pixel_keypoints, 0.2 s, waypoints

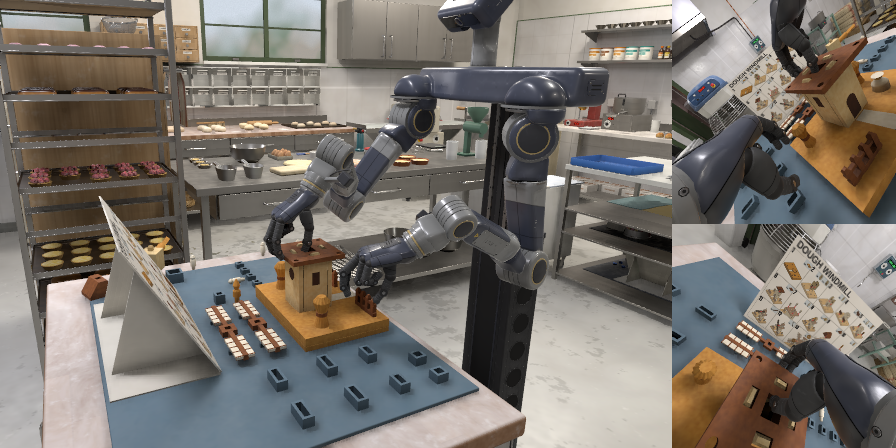R -96 60 1124, 0 96 28, -89 13 -45, 42, tips 15 20 124, 23 76 125, 6 77 125, -10 43 56, -22 42 51. L 54 139 1031, -32 91 25, 95 29 14, 48, tips 14 -15 124, 24 -78 125, 6 -78 125, -10 -40 66, -21 -39 60. Base. Camera 1448, 1 -96 -28

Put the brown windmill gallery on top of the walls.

R455461500466537498446542503t501506499i500497499m500497499r499500500l501499501 L546521500540607500511595500t500500500i500500500m500500500r500500500l500500500 B500500500
